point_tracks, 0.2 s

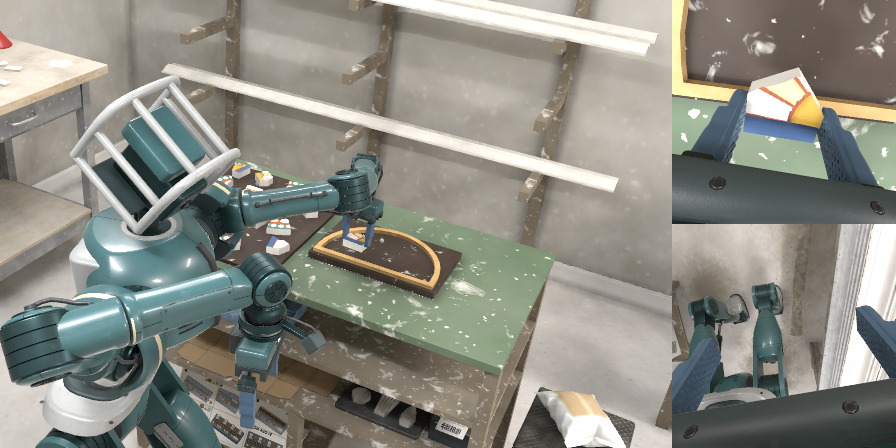R -116 257 1198, -8 86 50, -21 47 -85, 110. L 54 36 2065, -9 86 50, 85 33 -41, 56. Base. Camera 1965, 8 -86 -50
0: (261.5, 329.0, 1.138)
1: (270.7, 364.9, 1.254)
2: (245.6, 421.2, 1.143)
10: (360.6, 196.6, 2.005)
11: (368.3, 241.7, 2.049)
12: (343.3, 232.1, 2.080)
base: (0.000, 0.000, 0.000)

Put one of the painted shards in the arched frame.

0: (261.5, 329.0, 1.138)
1: (270.6, 364.9, 1.254)
2: (245.5, 421.2, 1.143)
10: (367.6, 199.3, 2.011)
11: (374.3, 243.3, 2.059)
12: (351.8, 235.5, 2.084)
